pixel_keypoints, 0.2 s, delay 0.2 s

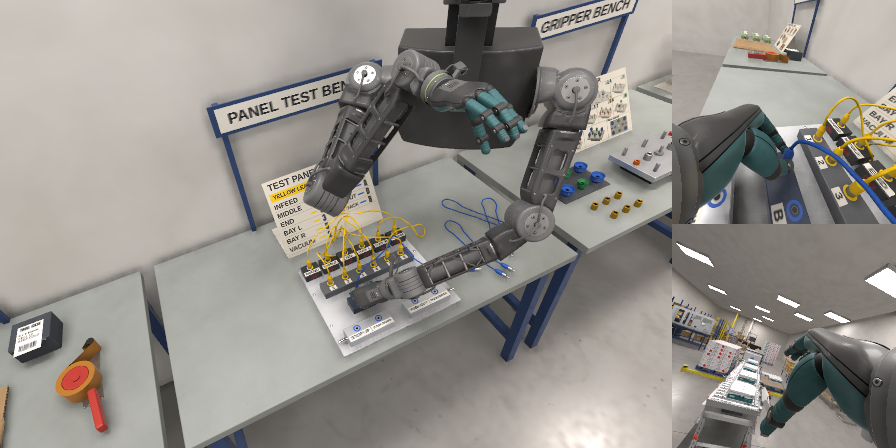R 275 -143 667, 52 86 -3, 6 -7 -100, 96, tips 15 -12 123, 21 106 124, 4 106 125, -13 107 122. L 70 215 1272, -19 13 97, 89 -39 22, 3, tips 14 -34 124, 16 -58 125, 7 -45 63, -10 -44 56. Base. Camera 1109, -9 -73 -68

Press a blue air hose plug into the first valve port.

R624282501 L531601502523597501519600503t503485495i503514495m500500500r500500500 B500500500
